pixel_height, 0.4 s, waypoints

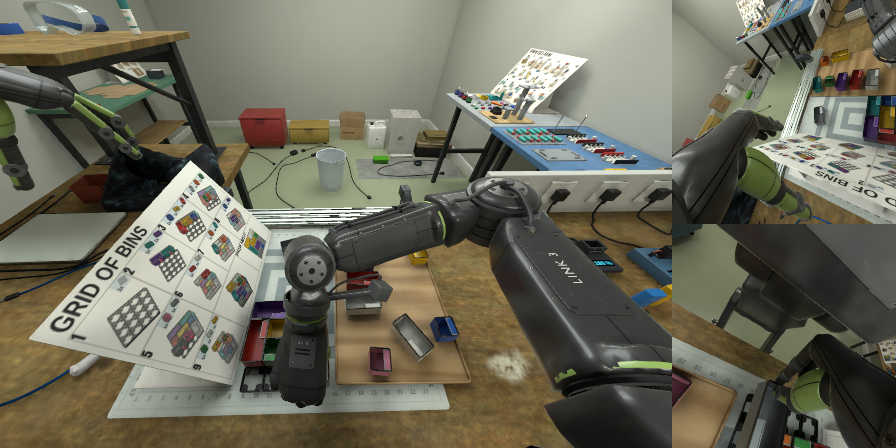R -32 450 85, 0 100 2, -9 2 -100, 0, tips 15 39 124, 17 52 126, 7 45 64, -10 41 58, -22 42 52. L -348 155 279, 0 100 0, -69 0 -72, 96, tips 15 12 123, 21 -106 124, 4 -106 125, -13 -107 122, -28 -104 102. Base. Camera 542, 0 69 72, 100 0 0

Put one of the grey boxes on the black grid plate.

R316387059500500500500t501507498i501493497m500500500r500500500l500500500 L081163387 B500500500
